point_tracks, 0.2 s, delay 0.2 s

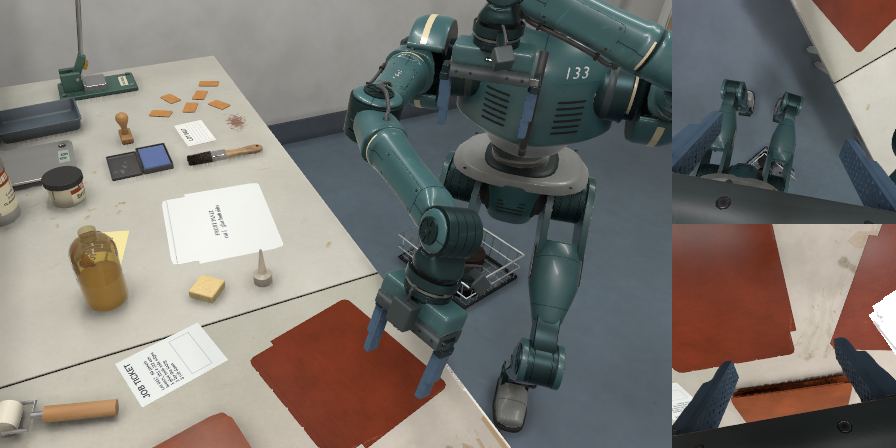R 84 191 802, -27 87 41, 63 48 -61, 90. L 222 -155 896, -1 80 60, -94 -22 28, 110. Camera 1508, 1 -80 -60
0: (425.7, 290.8, 0.753)
1: (369.3, 338.9, 0.836)
2: (425.8, 389.9, 0.769)
10: (494.7, 43.4, 0.824)
11: (439.0, 113.7, 0.914)
12: (524.9, 128.3, 0.878)

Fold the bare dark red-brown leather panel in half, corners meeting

0: (423.2, 315.2, 0.778)
1: (380.1, 370.2, 0.846)
2: (410.5, 398.6, 0.809)
